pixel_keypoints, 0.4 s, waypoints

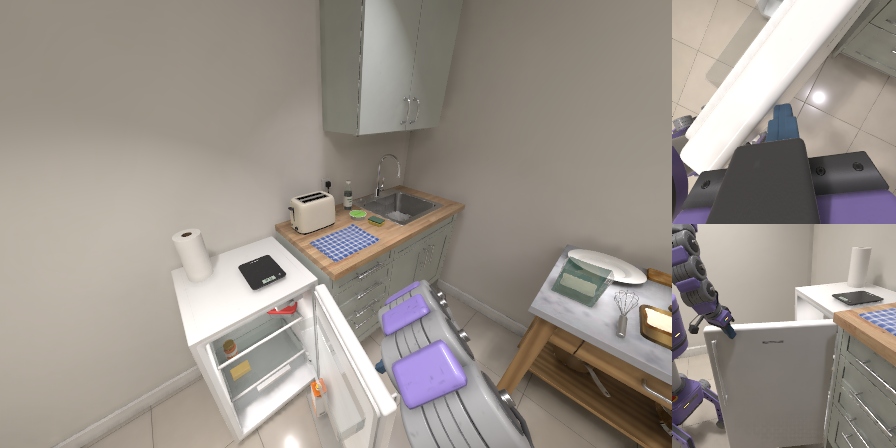R 146 470 731, -45 72 53, 27 -46 84, 0. Base. Camera 1076, 0 -88 -47

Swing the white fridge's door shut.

R534701467514736452514726454 B500500500
